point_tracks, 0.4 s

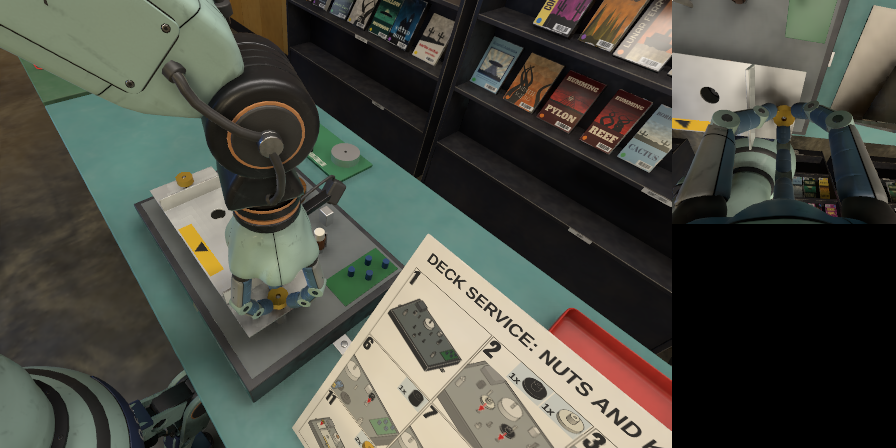R -70 86 432, -6 66 75, 29 73 -62, 20, tips 0 -18 146, 15 9 146, -16 8 146. Base. Camera 1295, 6 -66 -75
0: (269.2, 229.6, 0.342)
1: (274.0, 280.2, 0.445)
2: (280.4, 308.0, 0.420)
3: (0.000, -0.018, 0.146)
4: (0.015, 0.009, 0.146)
5: (-0.016, 0.008, 0.146)
base: (0.000, 0.000, 0.000)

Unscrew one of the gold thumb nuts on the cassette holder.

0: (269.3, 229.8, 0.342)
1: (268.9, 288.8, 0.436)
2: (285.4, 298.7, 0.429)
3: (0.000, -0.006, 0.141)
4: (0.000, -0.001, 0.138)
5: (0.001, 0.000, 0.138)
